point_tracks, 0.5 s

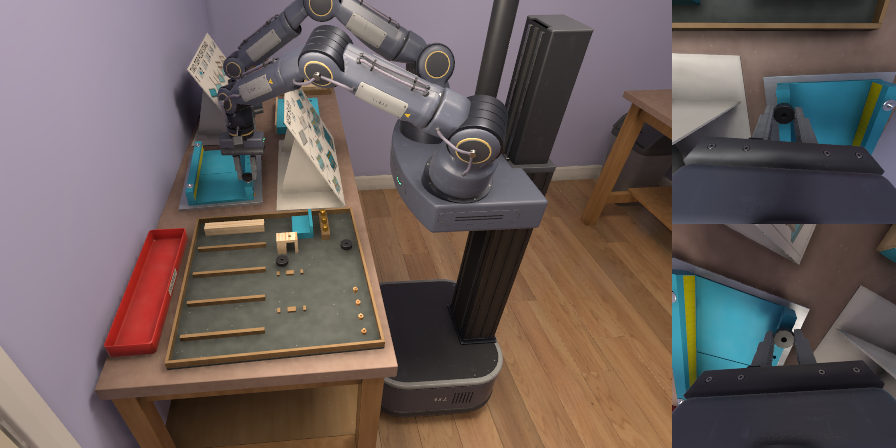R -285 -284 1380, 0 79 62, 83 -35 44, 28. L -247 -137 1194, 0 79 62, -100 2 -3, 28. Base. Camera 713, 0 -78 -62
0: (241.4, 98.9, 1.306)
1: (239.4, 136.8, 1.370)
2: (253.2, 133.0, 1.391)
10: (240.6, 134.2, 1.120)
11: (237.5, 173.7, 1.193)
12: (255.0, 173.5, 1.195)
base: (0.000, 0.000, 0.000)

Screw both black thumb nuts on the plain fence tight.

0: (241.6, 99.0, 1.305)
1: (241.4, 133.5, 1.388)
2: (251.4, 136.3, 1.373)
10: (240.3, 134.6, 1.120)
11: (243.7, 170.6, 1.208)
12: (248.7, 177.3, 1.181)
